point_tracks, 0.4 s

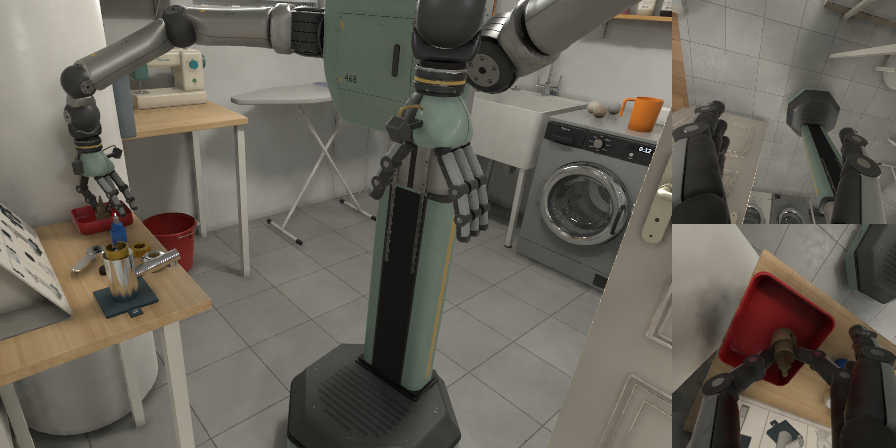R -611 -50 1202, -3 90 43, 96 14 -23, 21, tips 0 -20 144, 23 79 145, 0 19 147, -23 81 144. L 114 -25 609, -4 90 44, -73 -33 60, 126, tips 0 76 145, 23 -74 147, 0 -74 147, -23 -74 147. Base. Camera 573, 5 -90 -44
0: (90.9, 159.3, 1.150)
1: (93.5, 202.6, 1.206)
2: (107.0, 204.6, 1.197)
3: (0.000, -0.020, 0.144)
4: (0.023, 0.079, 0.145)
5: (0.000, 0.019, 0.147)
6: (-0.023, 0.081, 0.144)
10: (434.1, 113.1, 0.556)
11: (378.0, 188.4, 0.652)
12: (471.6, 222.7, 0.565)
13: (0.000, 0.076, 0.145)
14: (0.023, -0.074, 0.147)
15: (0.000, -0.074, 0.147)
16: (-0.023, -0.074, 0.147)
base: (0.000, 0.000, 0.000)

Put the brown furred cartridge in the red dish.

0: (90.3, 156.0, 1.147)
1: (90.4, 199.3, 1.205)
2: (109.2, 202.0, 1.192)
3: (0.000, -0.030, 0.144)
4: (0.023, 0.090, 0.139)
5: (0.000, 0.027, 0.146)
6: (-0.023, 0.091, 0.139)
10: (433.9, 112.9, 0.555)
11: (377.8, 188.2, 0.652)
12: (471.4, 222.6, 0.565)
